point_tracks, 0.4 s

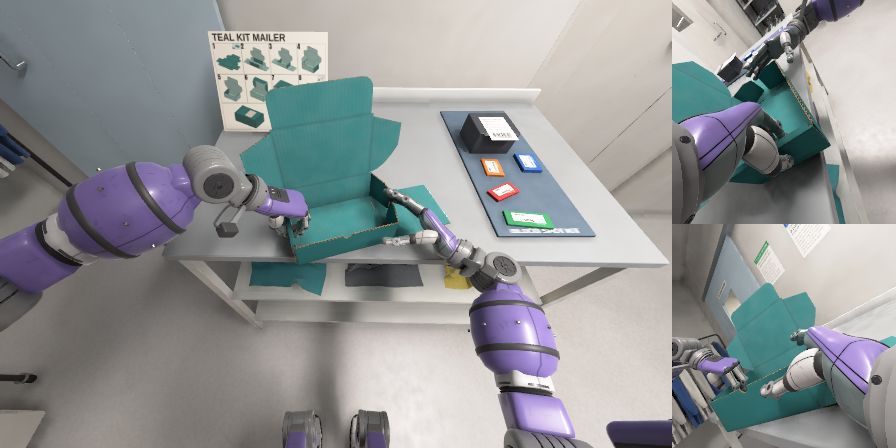R 113 11 528, -98 9 20, -4 -97 23, 96, tips 30 21 128, 24 130 110, 4 137 116, -19 127 111. L -100 17 549, -9 54 84, -94 24 -25, 3, tips 15 -36 123, 24 -54 123, 5 -55 122, -10 -43 58. Base. Head 0 54. Camera 1325, 0 -58 -81
0: (446.1, 223.2, 0.505)
1: (389.8, 255.0, 0.515)
2: (384.7, 202.9, 0.542)
3: (0.030, 0.021, 0.128)
4: (0.024, 0.130, 0.110)
5: (0.004, 0.137, 0.116)
6: (-0.019, 0.127, 0.111)
10: (286.1, 197.2, 0.448)
11: (285.5, 231.8, 0.546)
12: (295.6, 229.3, 0.552)
13: (0.015, -0.036, 0.123)
14: (0.024, -0.054, 0.123)
15: (0.005, -0.055, 0.122)
16: (-0.010, -0.043, 0.058)
base: (0.000, 0.000, 0.000)
head: (0.001, 0.951)

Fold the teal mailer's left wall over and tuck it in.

0: (446.1, 223.4, 0.505)
1: (389.9, 255.2, 0.515)
2: (384.8, 203.1, 0.542)
5: (0.004, 0.136, 0.116)
6: (-0.019, 0.126, 0.112)
10: (285.3, 195.9, 0.446)
11: (286.0, 231.0, 0.544)
12: (294.8, 228.7, 0.549)
13: (0.021, -0.074, 0.103)
14: (0.021, -0.043, 0.118)
15: (0.005, -0.044, 0.117)
16: (-0.010, -0.043, 0.057)
head: (0.003, 0.950)
